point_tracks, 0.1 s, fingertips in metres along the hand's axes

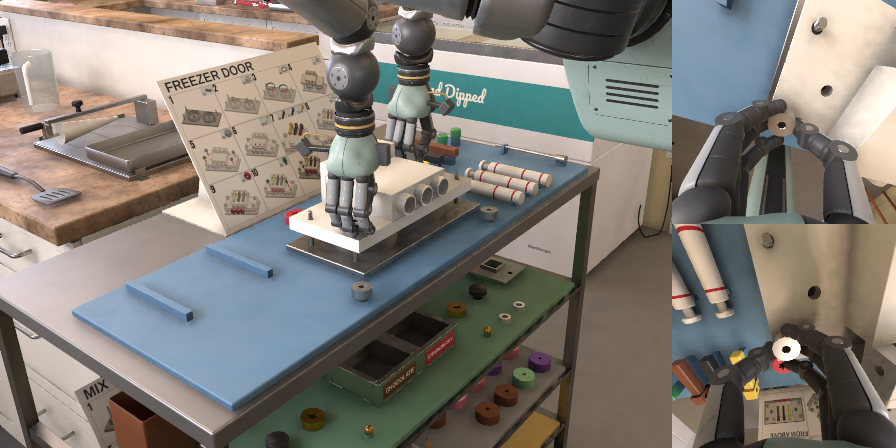R 147 -126 1402, 4 91 42, -72 31 -62, 17, tips 0 -16 144, 23 6 144, 0 19 148, -23 6 144. L 34 -3 1144, 4 91 42, 43 -40 81, 15, tips 0 14 144, 23 -6 144, 0 -18 148, -23 -6 144. Base. Camera 566, -4 -91 -42
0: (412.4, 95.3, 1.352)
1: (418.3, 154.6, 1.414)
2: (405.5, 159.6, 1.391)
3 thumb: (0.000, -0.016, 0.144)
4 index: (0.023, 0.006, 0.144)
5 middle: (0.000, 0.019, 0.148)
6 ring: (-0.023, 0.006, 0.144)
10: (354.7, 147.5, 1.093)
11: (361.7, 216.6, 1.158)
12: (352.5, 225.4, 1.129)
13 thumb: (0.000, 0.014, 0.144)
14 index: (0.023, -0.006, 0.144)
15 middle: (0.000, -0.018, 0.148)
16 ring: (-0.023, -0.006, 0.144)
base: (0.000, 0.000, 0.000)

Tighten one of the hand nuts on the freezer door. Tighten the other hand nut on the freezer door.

0: (413.6, 97.0, 1.350)
1: (417.4, 157.5, 1.407)
2: (408.6, 160.2, 1.394)
3 thumb: (0.000, -0.005, 0.140)
5 middle: (0.000, 0.005, 0.144)
10: (352.1, 149.2, 1.095)
11: (357.4, 220.1, 1.153)
12: (350.9, 225.0, 1.137)
13 thumb: (0.000, 0.003, 0.140)
14 index: (0.023, -0.007, 0.144)
15 middle: (0.000, -0.004, 0.144)
